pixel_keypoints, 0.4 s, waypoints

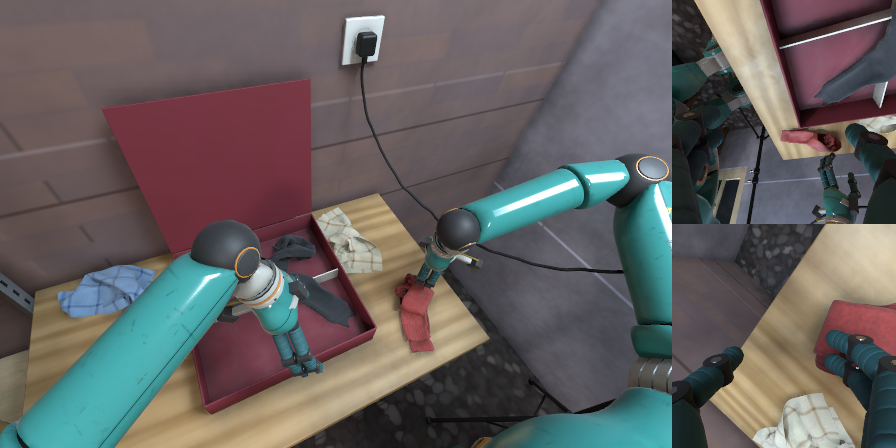R 226 92 785, 7 35 94, -40 87 -29, 72, tips 0 -45 145, 12 44 147, -12 44 147. L -49 169 532, 30 59 75, -14 -76 64, 110, tips 0 64 146, 12 -63 147, -12 -63 147. Base. Camera 1447, 8 -65 -75

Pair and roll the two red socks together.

R604547457593547462586593459t500508500i500493500m500492500 L437606500t500500500i500500500m500500500 B499500500
